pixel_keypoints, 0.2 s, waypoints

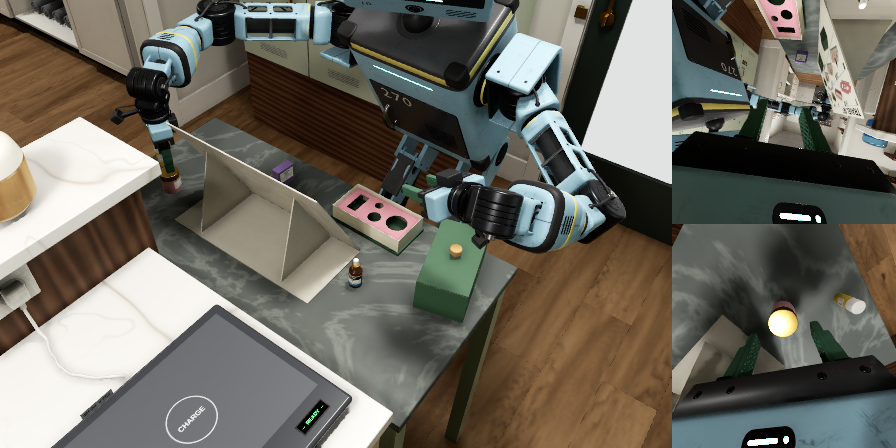R -419 -162 1489, 0 71 70, -41 -64 65, 70. L 158 -72 1132, -46 -25 85, -86 36 -36, 45. Base. Camera 1022, 0 -71 -70

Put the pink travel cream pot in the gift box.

R320341501335419499326385502 L623462500 B500500500
